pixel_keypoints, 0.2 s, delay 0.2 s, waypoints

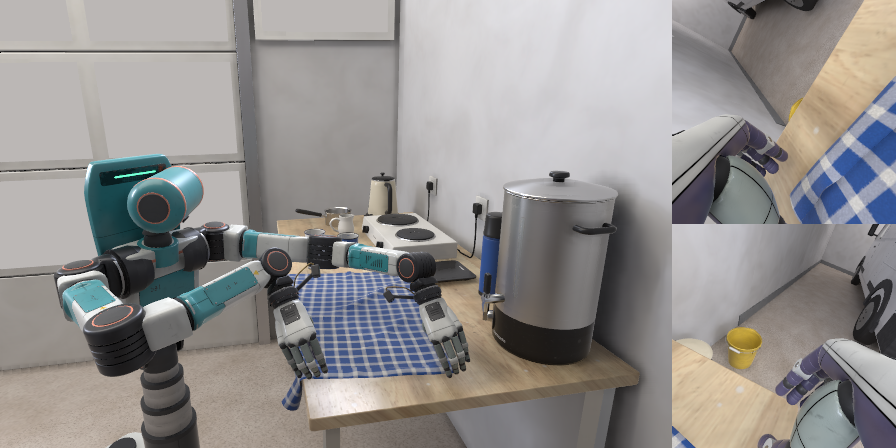R -37 286 891, 35 89 29, 21 23 -95, 40, tips 15 20 122, 21 75 123, 4 75 123, -12 76 119, -28 77 107. L 248 309 973, 33 90 29, -7 -28 96, 66, tips 15 -7 122, 21 -90 123, 4 -85 123, -12 -88 119, -27 -83 106. Camera 1478, -2 -96 -28

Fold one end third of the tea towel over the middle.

R460632499479692496484713503t500500500i500500500r500500500l500500500 L595640489604693483614721494t500495500i500507500m500504500r500506500l500500500
